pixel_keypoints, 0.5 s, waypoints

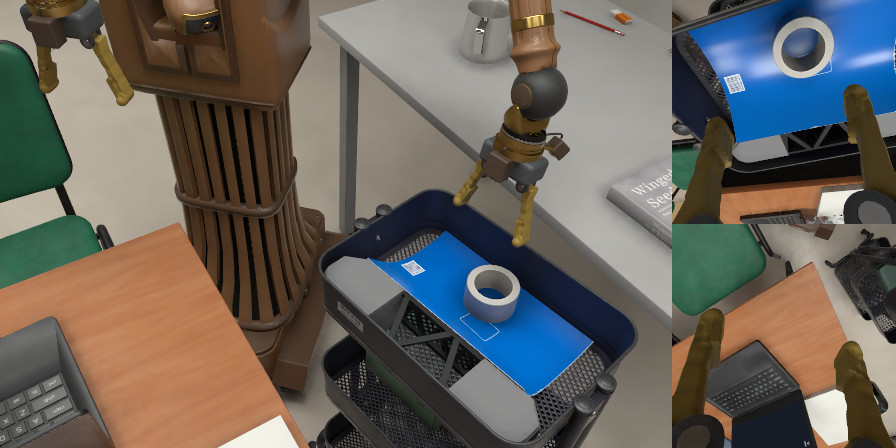R -341 -186 864, 0 70 71, 97 18 -18, 100. L 237 -10 966, -16 78 60, 65 54 -54, 100. Camera 1529, 0 -70 -71

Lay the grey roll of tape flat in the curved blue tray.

done
